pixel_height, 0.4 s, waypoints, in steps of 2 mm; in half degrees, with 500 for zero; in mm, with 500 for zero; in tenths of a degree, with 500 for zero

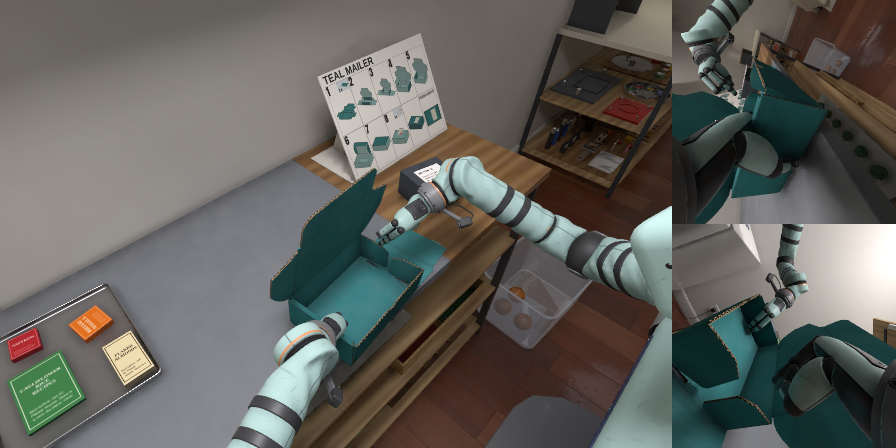R 93 622 611, -59 81 6, -59 -37 -72, 0, tips 18 37 67, 15 39 104, 5 36 63. L -27 704 437, -30 90 31, -61 7 -79, 4, tips 12 -31 104, 18 -47 104, 4 -49 105. Base. Camera 1575, 0 68 73, 100 0 0

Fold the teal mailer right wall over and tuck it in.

R412237479487507492500t501501500i500501501m500500500 L320337435500503500496t503480492i499511495m500505498 B500500500
